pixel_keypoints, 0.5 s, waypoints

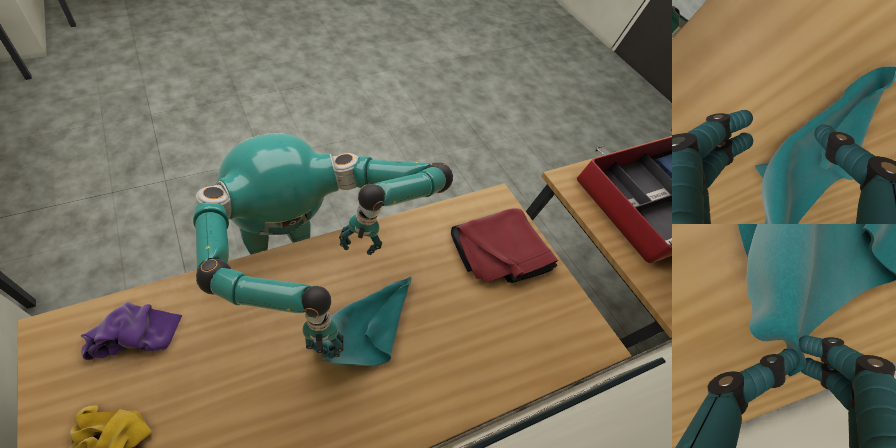R -35 349 1178, 5 71 70, 100 -2 -5, 0, tips 0 5 141, 12 20 145, -12 22 145. L 71 73 1338, -10 62 78, 95 30 -11, 55, tips 0 37 146, 12 -36 146, -12 -36 146. Base. Camera 2130, 8 -55 -83

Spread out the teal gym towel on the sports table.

R492645491491684489498685487t500519486i500484495m500481494 L518515497525557495499548492t500500500i500500500m500500500
